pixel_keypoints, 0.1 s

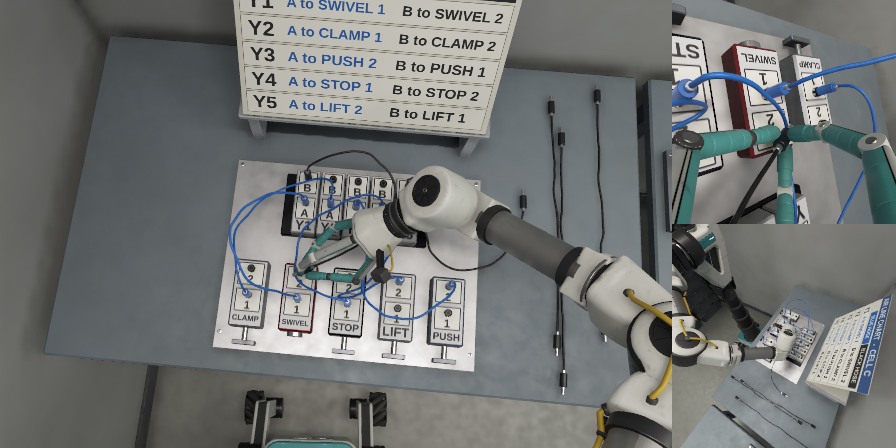R -51 79 1023, -70 40 59, -62 -75 -22, 8, tips 0 -10 199, 8 6 199, -9 6 198. Base. Camera 1083, -1 -24 -97

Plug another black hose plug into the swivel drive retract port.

R517520479474569484466557485t500510497i489492495m512492495 B500500500
